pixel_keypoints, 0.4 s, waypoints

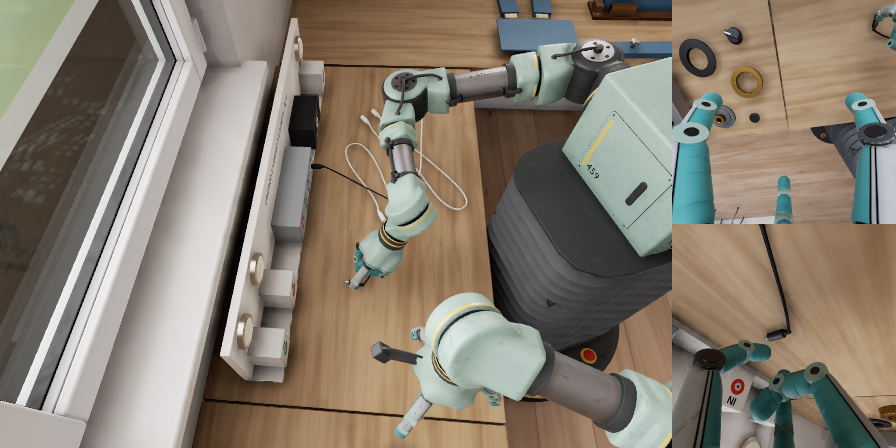R 60 121 1005, -33 61 72, 32 79 -52, 31, tips 0 -25 140, -18 -10 95, -22 12 146. L 150 239 665, 4 51 86, -29 -82 50, 142, tips 0 82 147, 71 -41 147, -71 -41 147. Base. Camera 1690, -4 -51 -86

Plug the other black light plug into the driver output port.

R547536517521565517530597514t500499501i500500500m500500500 L614711500 B500500500
